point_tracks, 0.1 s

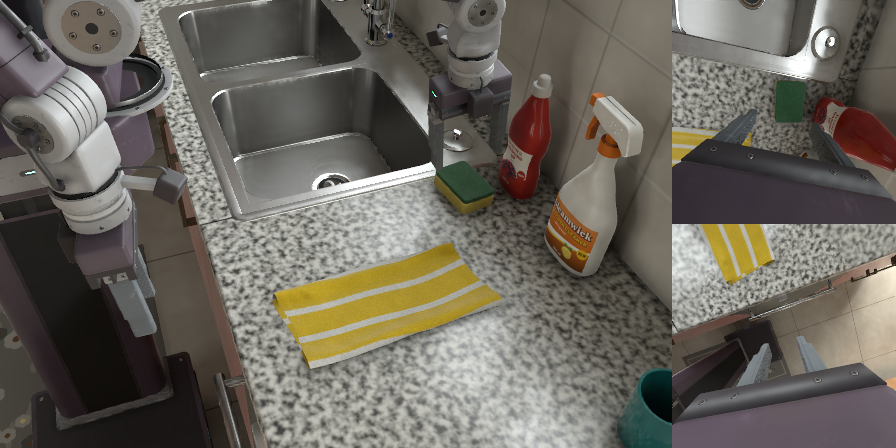R -222 95 741, 9 73 67, 24 64 -73, 45. L 210 -117 1039, 11 68 73, 95 -29 13, 90. Camera 753, 1 -72 -70
0: (107.4, 229.6, 0.660)
1: (141.0, 285.4, 0.764)
2: (142.1, 327.2, 0.717)
10: (468.8, 88.5, 0.951)
11: (496.8, 140.9, 1.046)
12: (433.7, 159.7, 1.032)

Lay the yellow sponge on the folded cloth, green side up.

0: (107.8, 229.4, 0.659)
1: (141.3, 285.2, 0.764)
2: (142.4, 327.1, 0.716)
10: (469.6, 86.5, 0.968)
11: (494.6, 134.8, 1.069)
12: (437.2, 159.1, 1.045)
